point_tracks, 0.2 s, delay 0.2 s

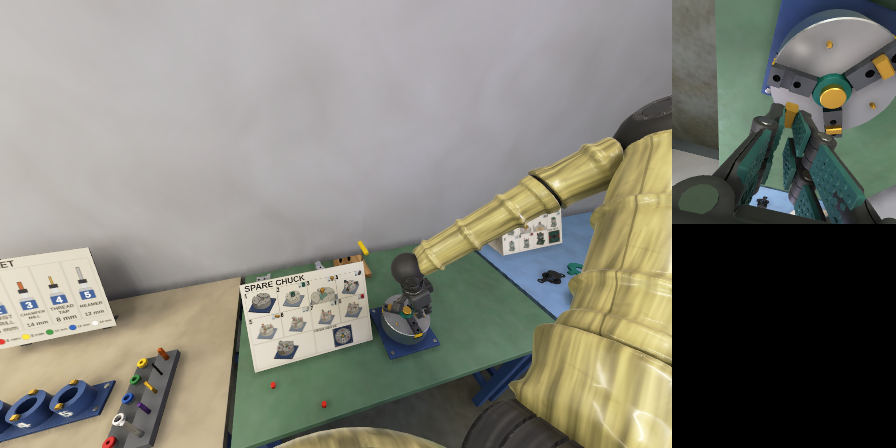R 279 278 735, 39 69 61, -27 -55 79, 11. Base. Camera 833, 0 -83 -57
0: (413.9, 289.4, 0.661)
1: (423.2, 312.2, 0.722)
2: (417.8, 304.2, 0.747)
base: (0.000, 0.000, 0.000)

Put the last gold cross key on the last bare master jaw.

0: (412.6, 300.0, 0.681)
1: (421.1, 320.5, 0.744)
2: (417.7, 315.1, 0.761)
